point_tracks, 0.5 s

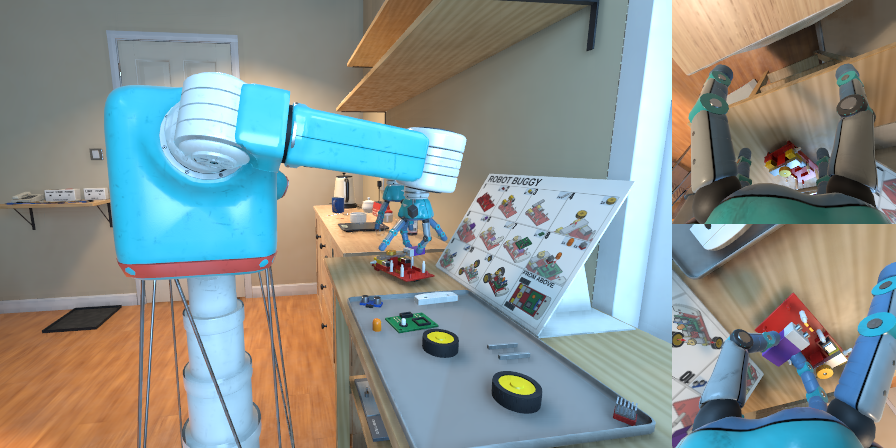R 196 60 868, 1 98 19, -46 -16 87, 20, tips 0 -15 122, 99 0 106, 0 19 122, -98 0 107. L 191 -1 1131, 1 99 17, 85 -10 52, 126, tips 0 73 123, 72 0 123, 0 -73 123, -72 0 123. Base. Camera 1111, -1 -98 -17
0: (415.3, 199.2, 0.845)
1: (419.1, 248.9, 0.850)
2: (408.6, 245.3, 0.885)
3: (0.000, -0.015, 0.122)
4: (0.099, 0.000, 0.106)
5: (0.000, 0.019, 0.122)
6: (-0.098, 0.000, 0.107)
10: (394.6, 185.8, 1.111)
11: (410.5, 220.7, 1.169)
12: (376.2, 225.1, 1.093)
13: (0.000, 0.073, 0.123)
14: (0.072, 0.000, 0.123)
15: (0.000, -0.073, 0.123)
16: (-0.072, 0.000, 0.123)
base: (0.000, 0.000, 0.000)

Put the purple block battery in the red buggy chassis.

0: (408.9, 203.5, 0.878)
1: (410.8, 250.7, 0.891)
2: (404.7, 248.4, 0.913)
3: (0.000, 0.008, 0.106)
5: (0.000, -0.016, 0.097)
6: (-0.098, 0.000, 0.106)
10: (394.6, 185.7, 1.111)
11: (410.5, 220.7, 1.169)
12: (376.1, 225.1, 1.093)
16: (-0.073, 0.000, 0.123)
